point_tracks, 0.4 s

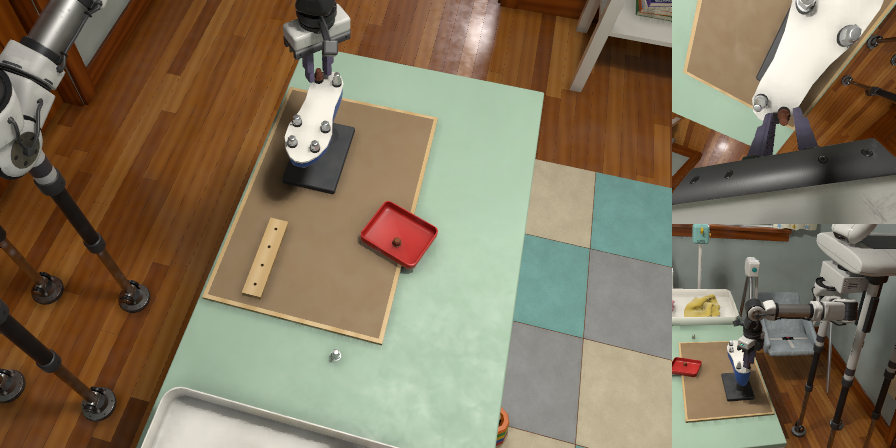R -33 -288 1185, 0 52 86, -87 42 -25, 26. Camera 1051, 0 -51 -86
0: (315.7, 19.8, 1.082)
1: (328.0, 66.0, 1.191)
2: (306.7, 74.7, 1.179)

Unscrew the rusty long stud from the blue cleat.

0: (316.5, 20.5, 1.082)
1: (330.5, 72.6, 1.182)
2: (304.8, 68.7, 1.187)
